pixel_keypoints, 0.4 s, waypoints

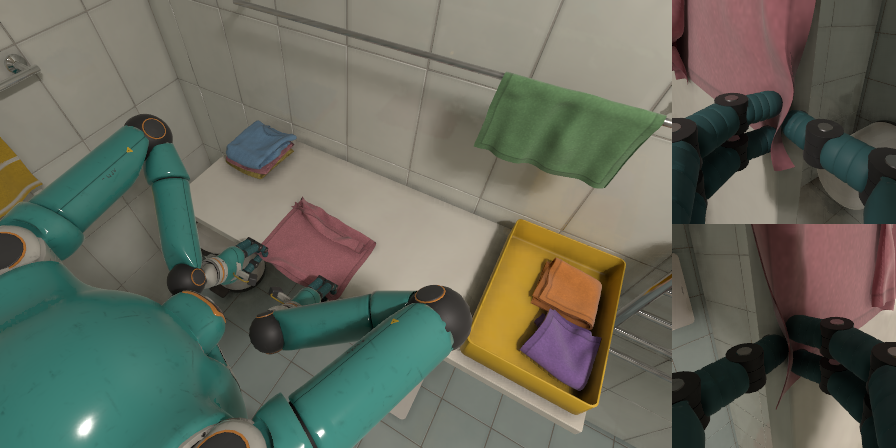R -21 162 889, 41 -13 90, 33 -90 -28, 0, tips 0 -6 142, 12 9 145, -12 10 145. L -192 80 956, 43 -13 90, -33 90 29, 0, tips 0 7 143, 12 -9 145, -12 -9 145. Base. Camera 1667, -2 -61 -79

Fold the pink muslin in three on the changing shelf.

R465626497489607499491596499t500506498i500493498m500492498 L390560497422551498424541498t500493497i500507498m500507498 B500500500
